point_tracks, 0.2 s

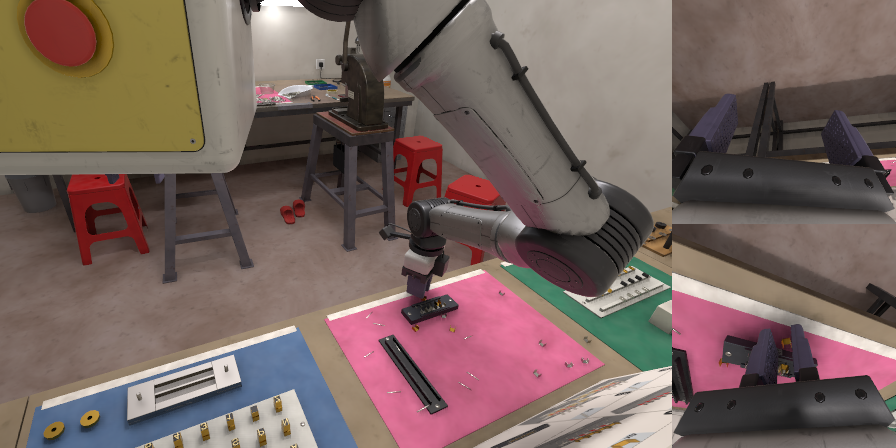R 179 136 816, -3 86 51, 56 -40 73, 18. L -477 -114 898, -3 86 51, 99 -2 11, 94. Base. Camera 554, 3 -86 -51
0: (426.3, 239.4, 0.755)
1: (414.0, 290.4, 0.802)
2: (421.0, 281.2, 0.830)
10: (122.9, 125.2, 0.837)
11: (160.4, 174.9, 0.904)
12: (110.3, 175.4, 0.892)
base: (0.000, 0.000, 0.000)

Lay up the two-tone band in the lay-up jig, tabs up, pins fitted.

0: (425.9, 241.5, 0.758)
1: (413.4, 292.6, 0.804)
2: (420.9, 282.6, 0.834)
10: (122.7, 125.2, 0.837)
11: (160.3, 174.9, 0.904)
12: (110.2, 175.4, 0.892)
